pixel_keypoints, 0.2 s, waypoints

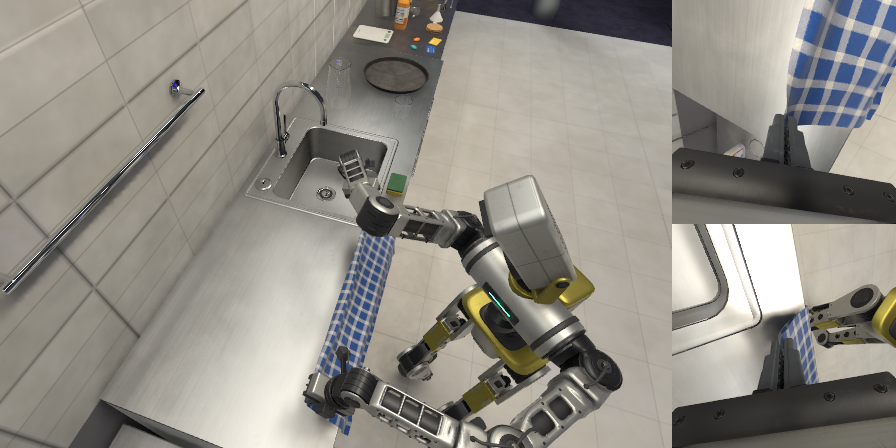R 114 -49 1304, 33 68 65, 89 0 -46, 3. L -59 419 917, -50 45 74, 81 54 22, 3. Camera 1096, 3 -63 -78

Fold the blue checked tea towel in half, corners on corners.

R511443526517482526526482522 L489750541467761535457753531
